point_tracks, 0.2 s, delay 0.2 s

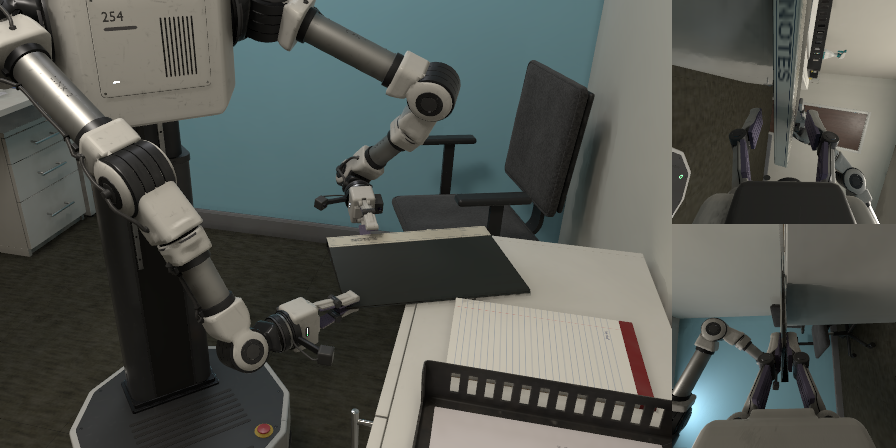R 24 141 1104, 80 -27 54, 0 89 45, 6. L 73 28 1309, 14 66 -74, 4 -75 -66, 56. Camera 623, 1 -89 -45
0: (292.6, 325.6, 1.039)
1: (348.4, 295.5, 1.098)
2: (348.2, 307.5, 1.110)
10: (359.6, 200.7, 1.398)
11: (370.8, 223.0, 1.284)
12: (368.0, 249.2, 1.335)

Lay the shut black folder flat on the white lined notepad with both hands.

0: (292.5, 325.5, 1.039)
1: (348.3, 296.8, 1.099)
2: (348.2, 306.2, 1.108)
10: (359.7, 203.2, 1.389)
11: (371.3, 225.9, 1.276)
12: (368.4, 252.2, 1.326)
